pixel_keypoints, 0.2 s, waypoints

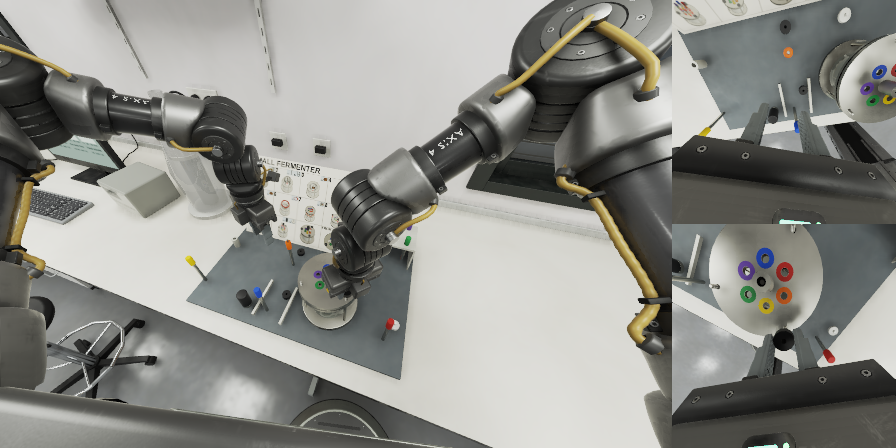R 26 153 516, -6 60 80, 90 -31 30, 27. L -192 29 589, 0 70 72, 74 48 -47, 42. Base. Camera 683, 0 -70 -72

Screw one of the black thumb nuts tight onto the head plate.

R514572544505607544513602528 L414462499434524500420506500 B500500499
